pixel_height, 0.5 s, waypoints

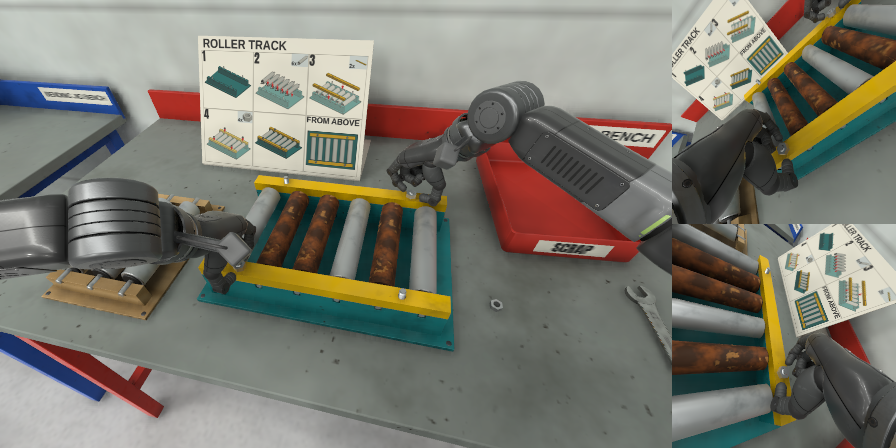R 133 390 457, 1 100 0, -70 1 71, 17, tips 17 25 107, 17 69 107, 7 44 74, -10 40 64, -21 39 59. L -164 391 294, -1 100 -1, -26 -1 -97, 18, tips 17 -24 106, 17 -70 108, 7 -43 74, -9 -40 65, -21 -39 59. Base. Camera 458, -2 71 71, 100 3 0

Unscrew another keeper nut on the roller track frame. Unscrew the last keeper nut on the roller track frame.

R412197068500599501501t500500500i500500500m499500501r500500501l500500500 L238268067501599499501t500500501i500500500m500500500l500500500 B500500500
